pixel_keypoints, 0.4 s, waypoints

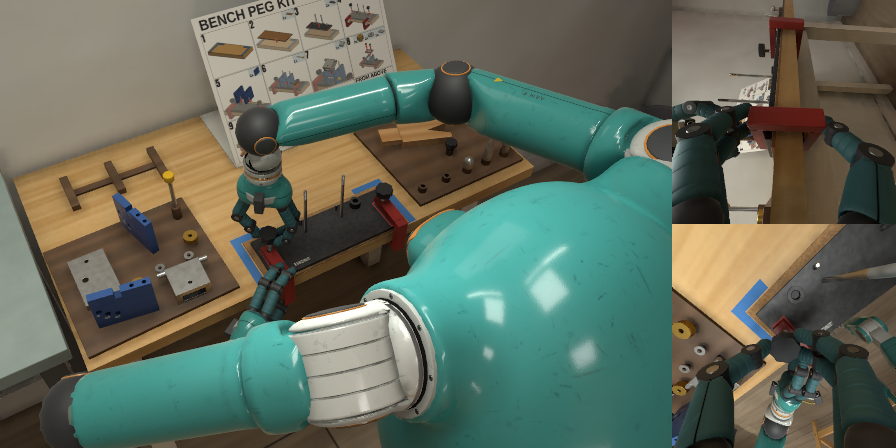R -119 16 1123, -3 65 76, 99 13 -7, 23, tips 0 -21 145, 12 19 146, -12 20 146. L -92 111 1148, 44 -66 60, -3 66 75, 70, tips 0 46 145, 12 -41 147, -12 -41 147. Base. Camera 934, 3 -66 -75

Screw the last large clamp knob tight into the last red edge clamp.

R428441499424510499439513500t500521491i500485494m500484495 L413669500449610495447573505t500473496i500516498m500516498 B500500500
